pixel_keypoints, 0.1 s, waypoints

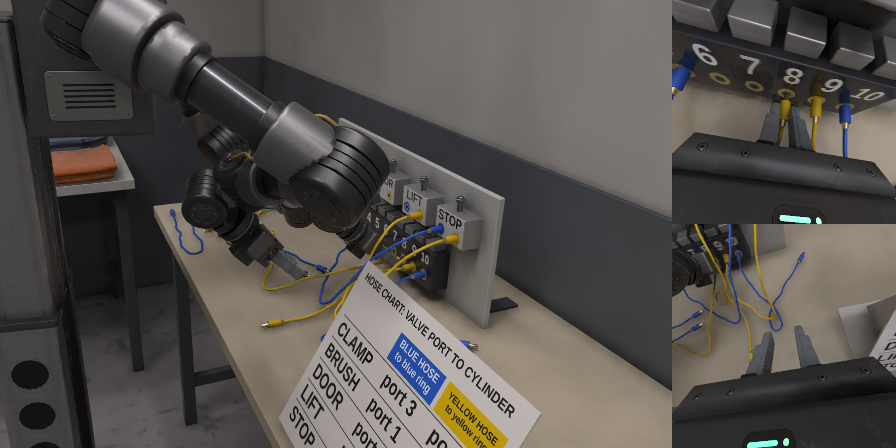R -77 77 1124, 62 56 55, 42 35 -84, 30. L 128 81 1482, 66 52 54, 42 35 -84, 14. Base. Camera 687, 3 -93 -37

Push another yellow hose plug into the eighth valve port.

R409507500 L525510503559552506555547499 B500500500
